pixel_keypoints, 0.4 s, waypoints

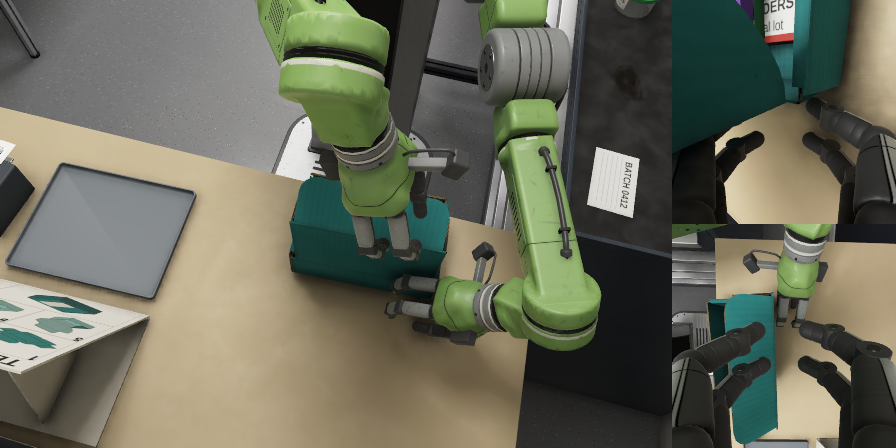R 74 4 641, 30 50 81, -21 86 -46, 28, tips 18 -23 145, 18 21 145, -18 21 145, -18 -21 145. L 110 124 838, -55 13 82, 78 43 45, 36, tips 19 26 146, 18 -26 147, -18 -27 147, -18 26 147. Base. Camera 841, 2 -47 -88

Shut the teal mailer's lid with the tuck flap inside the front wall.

R540411525569468525560535517t500495501i500507501m500507501r500493501 L635621502586631500562612503t500500500i500500500m500501500r500500500 B500500500
